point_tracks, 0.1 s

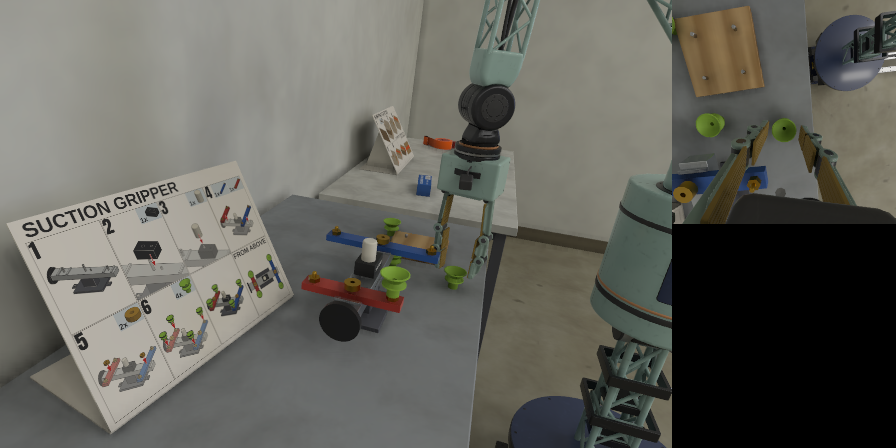R 269 83 983, -6 92 38, 82 26 -51, 62. Base. Camera 500, 6 -92 -38
0: (465.4, 209.8, 0.938)
1: (438.9, 254.8, 1.004)
2: (474.4, 266.0, 0.963)
base: (0.000, 0.000, 0.000)

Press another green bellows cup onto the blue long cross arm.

0: (463.9, 217.6, 0.944)
1: (437.4, 261.7, 1.011)
2: (472.7, 273.3, 0.969)
